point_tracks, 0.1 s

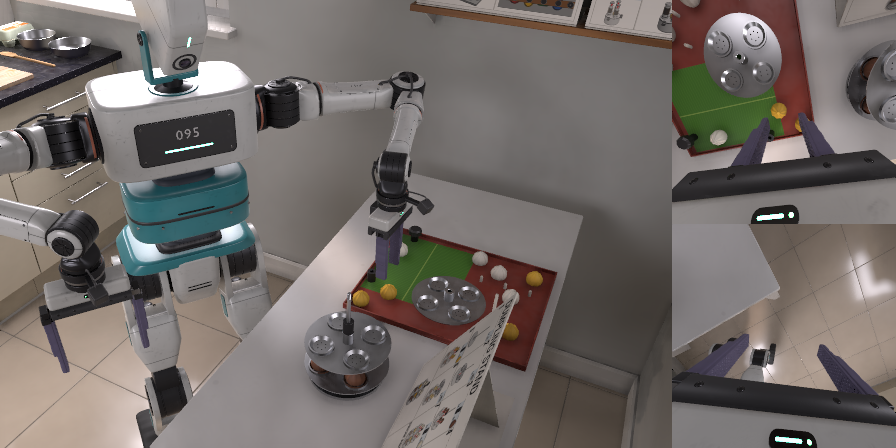R -417 230 1107, -2 83 56, -89 24 -38, 128. L 120 97 1413, 0 84 55, -51 47 -72, 54. Base. Camera 1758, 2 -83 -56
0: (90.6, 300.0, 1.040)
1: (145.8, 337.4, 1.135)
2: (61.0, 363.5, 1.079)
10: (389.6, 221.7, 1.347)
11: (379.6, 273.7, 1.387)
12: (393.9, 257.0, 1.440)
base: (0.000, 0.000, 0.000)

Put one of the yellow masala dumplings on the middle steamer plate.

0: (90.6, 300.2, 1.039)
1: (145.8, 337.6, 1.135)
2: (60.9, 363.7, 1.079)
10: (392.6, 229.7, 1.368)
11: (382.5, 280.6, 1.408)
12: (395.7, 263.4, 1.462)
